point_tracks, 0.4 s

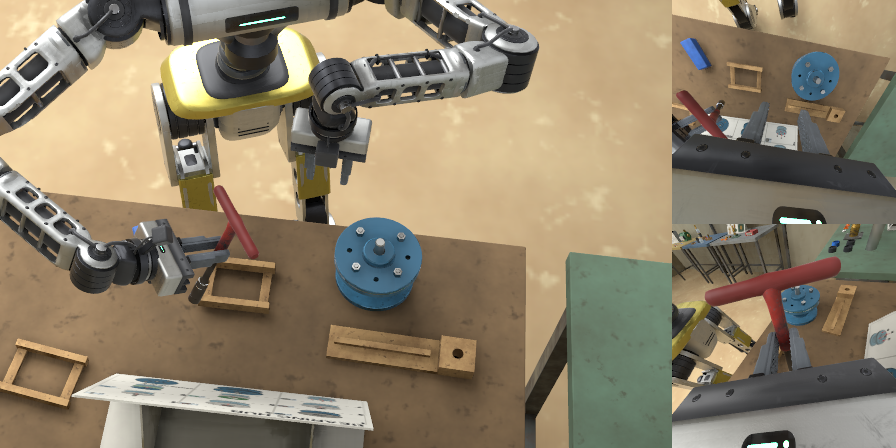R -186 40 1686, 79 -11 60, 45 76 -47, 17. L -12 -78 1639, -6 53 85, 99 17 -4, 41. Base. Camera 2466, 6 -53 -84
0: (147.8, 258.3, 1.614)
1: (211.7, 239.6, 1.695)
2: (221.1, 257.6, 1.678)
10: (331.0, 124.3, 1.538)
11: (346.6, 175.1, 1.638)
12: (307.2, 168.5, 1.640)
base: (0.000, 0.000, 0.000)

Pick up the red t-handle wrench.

0: (170.9, 253.3, 1.654)
1: (243.6, 237.1, 1.701)
2: (247.1, 247.7, 1.690)
10: (297.3, 137.7, 1.511)
11: (318.1, 185.4, 1.615)
12: (272.8, 185.5, 1.611)
